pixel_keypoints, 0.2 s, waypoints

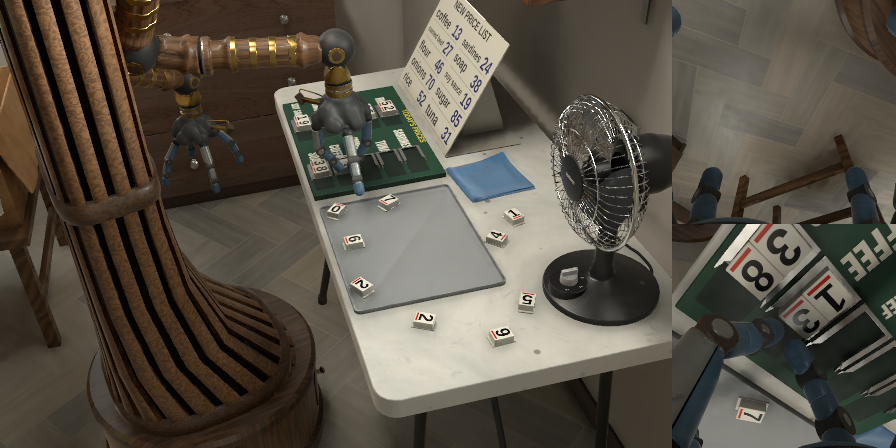R 21 -139 1871, 8 81 58, 97 -19 12, 7, tips 0 -14 179, 144 0 159, 0 13 179, -146 0 158. L -380 -157 2334, 8 81 58, 44 50 -75, 195, tips 0 110 179, 110 0 179, 0 -110 179, -110 0 179. Base. Camera 1774, -8 -81 -58

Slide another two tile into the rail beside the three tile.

R504338499504409500513407499t500501500i502500498m500500500r500500500 L360362500380443500356393500 B500500500
